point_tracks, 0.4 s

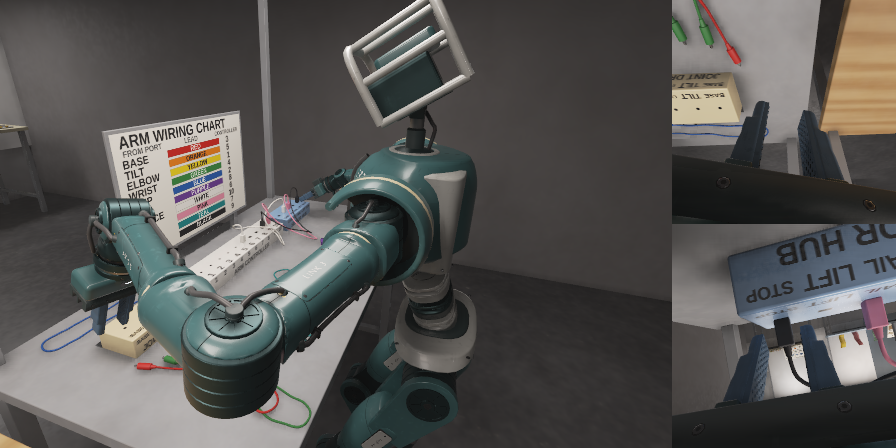R -141 -117 1611, -81 36 46, -33 35 -87, 30. L -377 162 612, -38 81 45, -53 21 -82, 28. Base. Camera 598, 3 -92 -39
0: (325.0, 185.4, 1.557)
1: (305.5, 194.9, 1.633)
2: (300.8, 198.1, 1.590)
10: (118.2, 266.0, 0.557)
11: (94.9, 326.3, 0.592)
12: (124.6, 314.1, 0.631)
base: (0.000, 0.000, 0.000)

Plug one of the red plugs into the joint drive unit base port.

0: (333.7, 175.4, 1.496)
1: (315.2, 189.2, 1.574)
2: (310.7, 192.4, 1.530)
10: (137.0, 272.4, 0.588)
11: (106.7, 322.4, 0.626)
12: (137.8, 322.3, 0.653)
